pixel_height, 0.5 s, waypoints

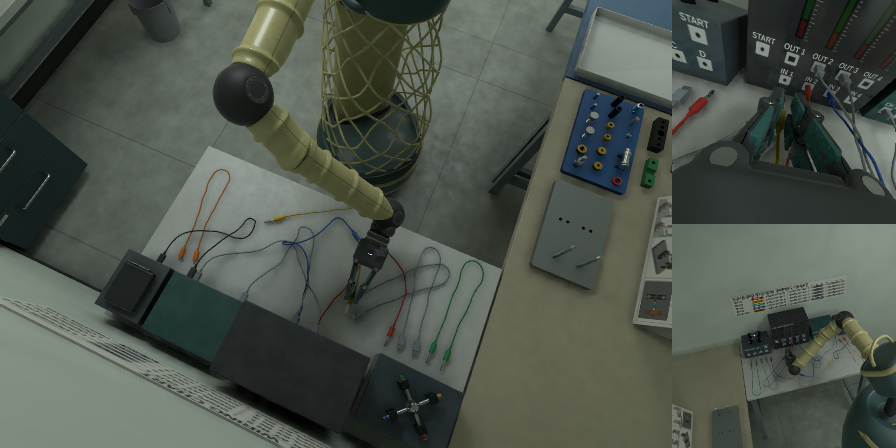R 69 1094 179, -39 34 -86, -91 0 41, 13. Base. Camera 1175, 2 95 32, 100 -2 0

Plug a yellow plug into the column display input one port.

R345311067500499500495 B500500500
